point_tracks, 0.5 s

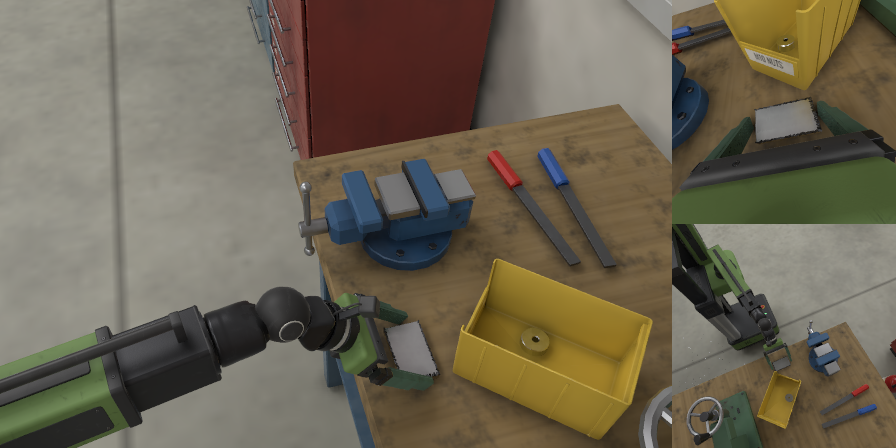R 116 195 995, 73 30 62, 25 73 -64, 110. Camera 1776, -1 -66 -75
0: (354.6, 333.0, 0.921)
1: (395.9, 313.7, 1.037)
2: (422.8, 384.4, 0.953)

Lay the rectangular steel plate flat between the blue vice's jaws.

0: (355.5, 333.3, 0.921)
1: (398.5, 320.1, 1.030)
2: (420.6, 378.3, 0.962)
